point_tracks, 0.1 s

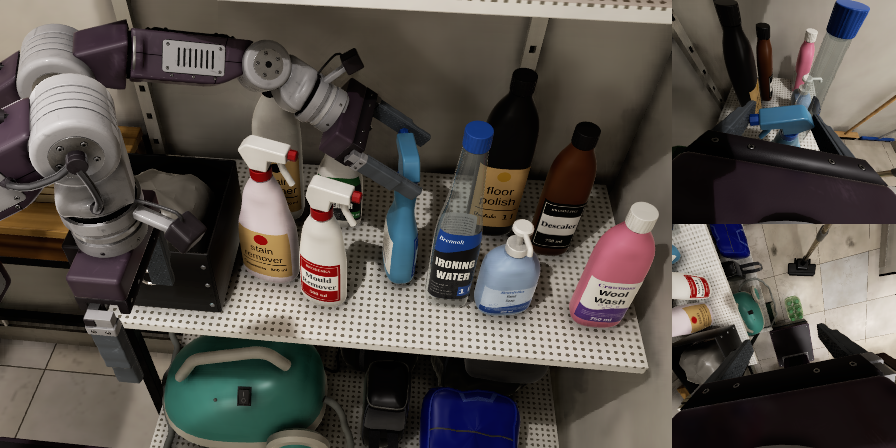R -200 102 709, 0 67 75, -10 74 -66, 110. L 116 -89 984, 82 46 35, -20 80 -57, 93. Camera 913, 0 -66 -75
0: (117.7, 247.1, 0.619)
1: (161.9, 271.2, 0.752)
2: (126.1, 374.9, 0.666)
10: (347.8, 120.2, 0.942)
11: (409.2, 191.8, 0.952)
12: (419.2, 134.1, 1.016)

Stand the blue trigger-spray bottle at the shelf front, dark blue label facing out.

0: (117.7, 247.1, 0.620)
1: (162.6, 271.2, 0.752)
2: (129.2, 375.1, 0.666)
10: (347.5, 117.2, 0.938)
11: (410.2, 183.9, 0.953)
12: (418.6, 135.8, 1.007)
